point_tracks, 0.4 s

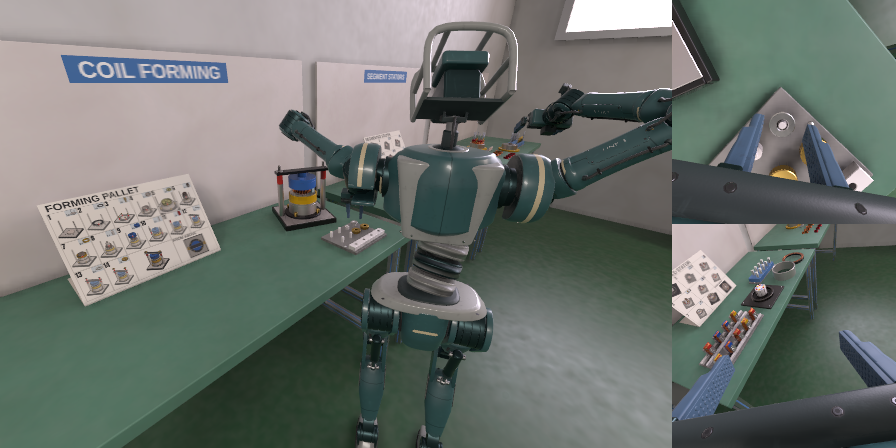R 686 -322 1056, 19 5 98, 97 11 -19, 110. L 81 -38 1325, 2 81 59, 98 9 -16, 42. Base. Camera 599, 2 -90 -43
0: (552.4, 115.6, 0.938)
1: (514.2, 128.2, 1.068)
2: (555.8, 130.3, 1.043)
10: (354.1, 189.9, 1.255)
11: (360.8, 214.9, 1.321)
12: (346.6, 213.6, 1.330)
base: (0.000, 0.000, 0.000)

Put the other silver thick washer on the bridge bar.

0: (552.4, 115.6, 0.938)
1: (514.2, 128.2, 1.068)
2: (555.7, 130.3, 1.044)
10: (354.2, 195.1, 1.266)
11: (360.5, 219.7, 1.331)
12: (346.4, 218.3, 1.341)
